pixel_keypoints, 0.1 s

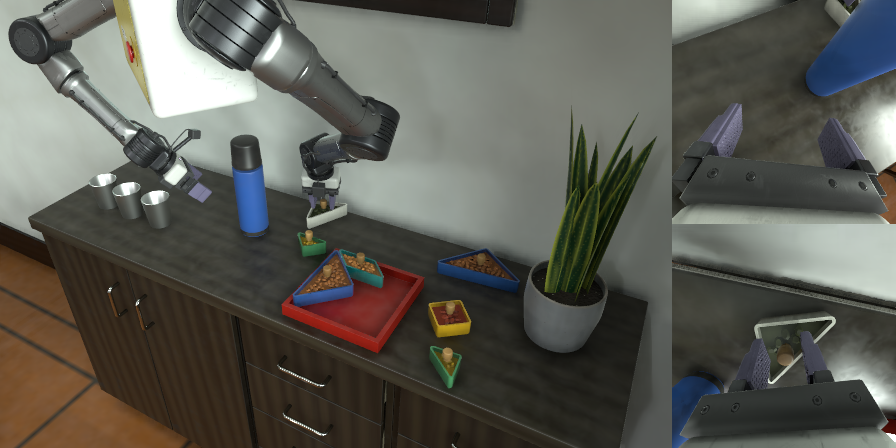R -34 -62 1538, 5 69 72, 99 7 -14, 40. L -356 -101 1483, 60 47 65, 42 50 -76, 94. Base. Camera 1719, -2 -83 -56

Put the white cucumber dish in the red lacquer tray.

R483414500483464498490465501 L326403500 B500500500
